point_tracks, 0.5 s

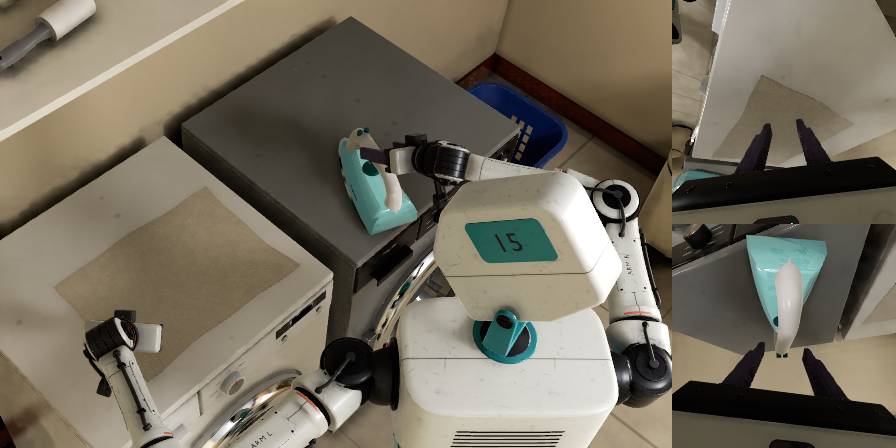R 97 -156 1932, -47 -16 87, -88 18 -44, 70. L -374 203 1720, -4 6 100, -100 -7 -3, 46. Camera 1567, 7 -62 -78
0: (411.1, 155.0, 1.828)
1: (398.5, 146.5, 1.952)
2: (362.1, 152.8, 1.912)
10: (124.8, 334.3, 1.600)
11: (119.7, 329.1, 1.719)
12: (154.7, 331.2, 1.721)

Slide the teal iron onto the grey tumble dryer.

0: (396.7, 155.6, 1.877)
1: (385.3, 147.1, 2.001)
2: (349.5, 153.2, 1.961)
10: (124.8, 334.3, 1.601)
11: (119.7, 329.1, 1.719)
12: (154.7, 331.2, 1.721)
